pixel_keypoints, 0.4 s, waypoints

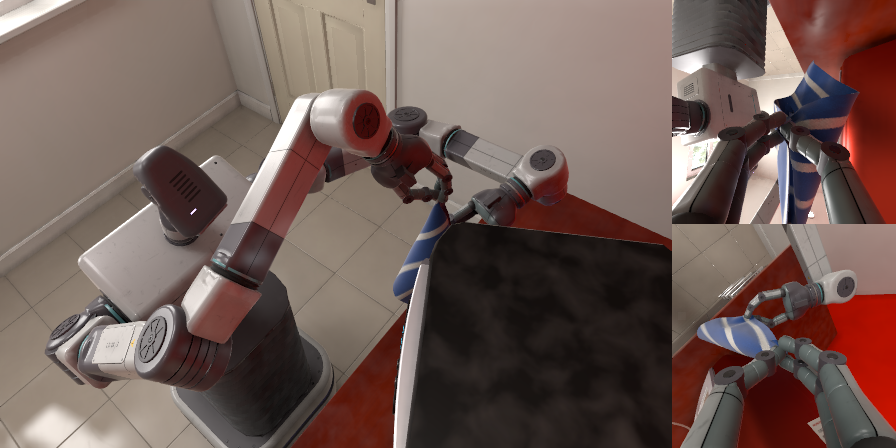R 168 -54 801, 64 36 67, 73 -54 -41, 0, tips 0 -6 146, 12 2 147, -12 1 147. L 221 42 962, -77 62 12, 46 67 -58, 0, tips 0 4 146, 12 -6 147, -12 -5 148. Camera 1868, -9 -62 -78

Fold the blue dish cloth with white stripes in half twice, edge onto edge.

R560401500595455500605445500t500527484i500479488m500480488 L659473500t500471481i500523487m500524486
